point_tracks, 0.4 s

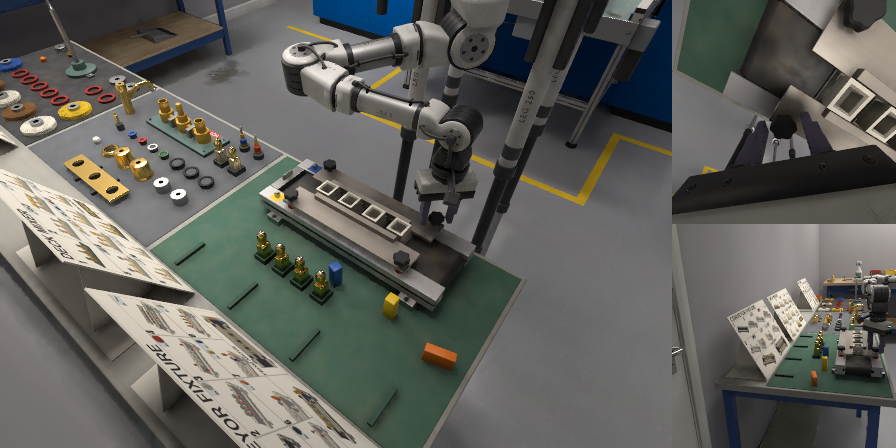R 217 -14 854, 0 69 73, -100 7 -6, 46. Base. Camera 715, 0 -69 -73
0: (446.7, 173.6, 0.767)
1: (450.4, 215.8, 0.856)
2: (420.3, 217.8, 0.852)
base: (0.000, 0.000, 0.000)

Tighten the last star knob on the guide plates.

0: (446.7, 173.2, 0.768)
1: (441.7, 207.4, 0.874)
2: (428.7, 225.5, 0.837)
